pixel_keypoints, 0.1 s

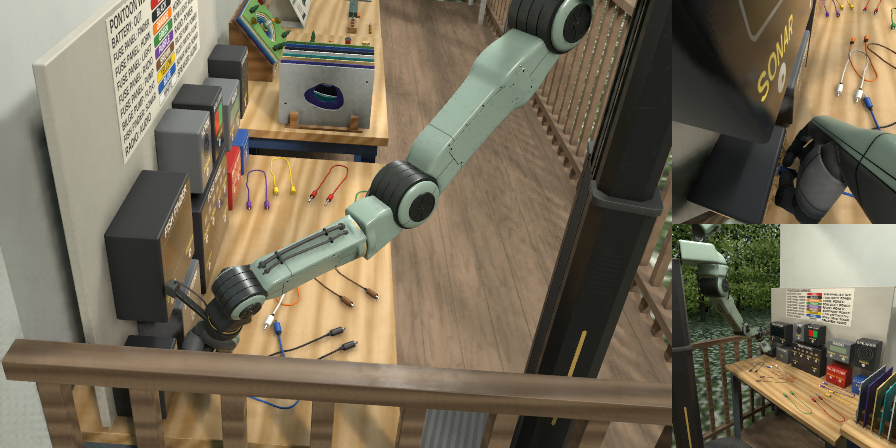R -290 287 1222, -54 84 6, 6 -4 100, 0, tips 19 45 128, 24 73 131, 8 54 76, -14 52 67. Base. Camera 964, 6 -84 -54

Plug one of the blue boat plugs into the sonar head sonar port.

R375652501337736498342731503t500499500i500502500m500500500r500500500
